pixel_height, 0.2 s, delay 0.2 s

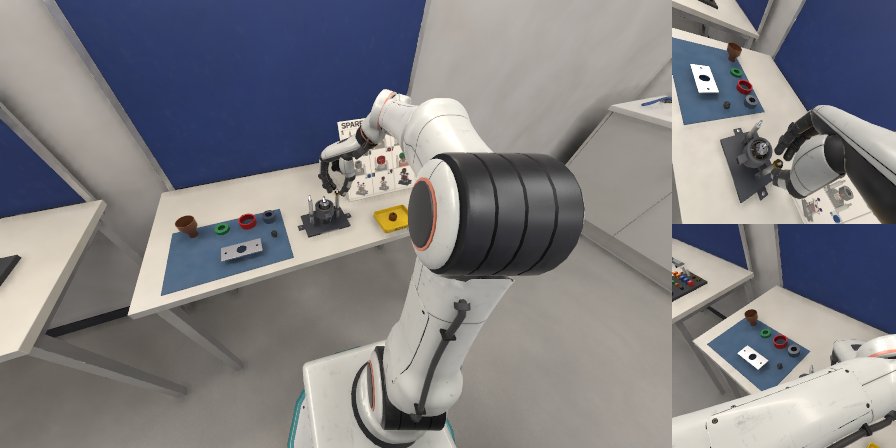R 4 451 605, 0 100 0, -83 0 56, 23, tips 22 44 176, 33 89 178, 9 89 178, -14 57 94, -30 56 85. Camera 592, 0 72 70, 100 0 0

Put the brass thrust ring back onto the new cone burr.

R336189135500500500501t500500500i500500500m500500500r500501500l500500500
